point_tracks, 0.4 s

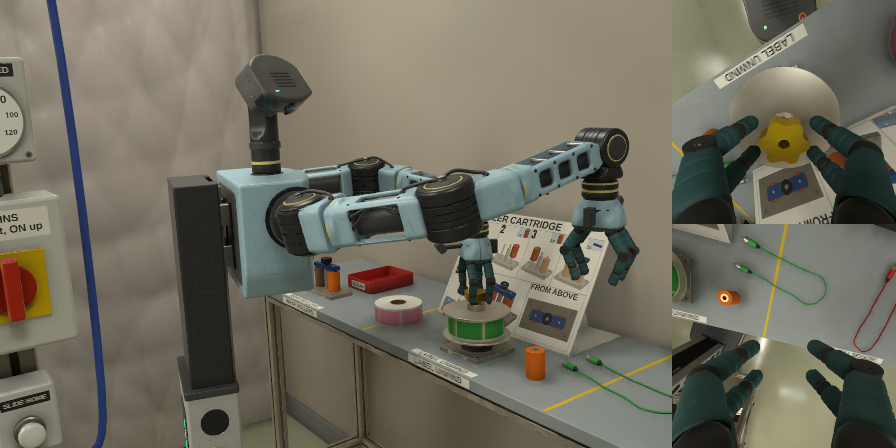R 461 86 1173, 6 98 19, 74 9 -67, 48, tips 19 -32 131, 19 32 131, -19 33 131, -19 -32 131. L 315 157 1501, 5 98 19, -7 -18 98, 52, tips 19 34 131, 19 -34 131, -19 -34 131, -19 34 131. Base. Camera 583, -5 -98 -18
0: (598.6, 204.5, 1.150)
1: (578.3, 269.1, 1.196)
2: (617.0, 274.4, 1.150)
3: (0.019, -0.032, 0.131)
4: (0.019, 0.032, 0.131)
5: (-0.019, 0.033, 0.131)
6: (-0.019, -0.032, 0.131)
10: (474.3, 240.6, 1.478)
11: (470.8, 288.2, 1.536)
12: (479.5, 297.4, 1.465)
13: (0.019, 0.034, 0.131)
14: (0.019, -0.034, 0.131)
15: (-0.019, -0.034, 0.131)
16: (-0.019, 0.034, 0.131)
base: (0.000, 0.000, 0.000)

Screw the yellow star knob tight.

0: (598.5, 204.4, 1.150)
1: (578.0, 269.0, 1.196)
2: (617.0, 274.4, 1.150)
6: (-0.019, -0.033, 0.131)
10: (474.6, 240.8, 1.478)
11: (474.6, 290.3, 1.519)
12: (475.9, 295.4, 1.482)
13: (0.019, 0.019, 0.131)
14: (0.019, -0.020, 0.131)
15: (-0.019, -0.020, 0.131)
16: (-0.019, 0.020, 0.131)
